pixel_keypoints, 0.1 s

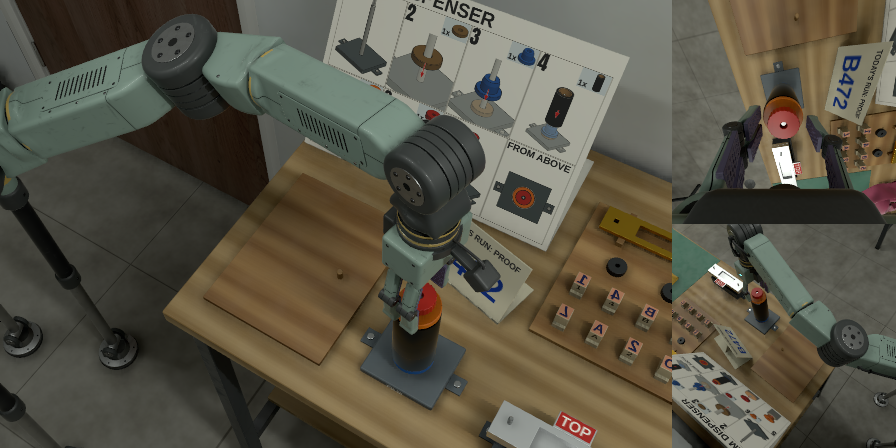R 98 81 917, 4 55 84, 69 -62 37, 58. Camera 1005, -4 -55 -83

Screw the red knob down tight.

R589514491558636489608559494
